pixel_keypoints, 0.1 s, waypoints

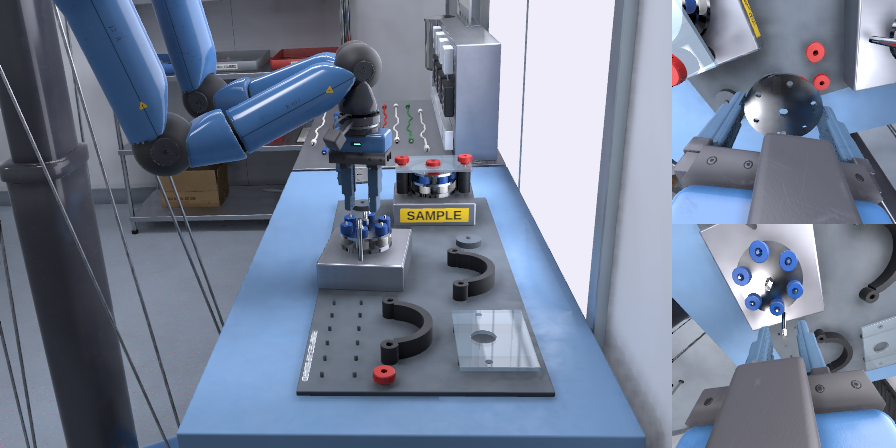R 44 -37 1187, 5 93 37, 95 7 -30, 33. L 47 -104 1430, 5 93 37, -58 33 -75, 91. Base. Camera 560, -5 -93 -37

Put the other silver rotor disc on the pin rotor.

R540388438525500431558496449 L520332451508435453537413451 B500500500
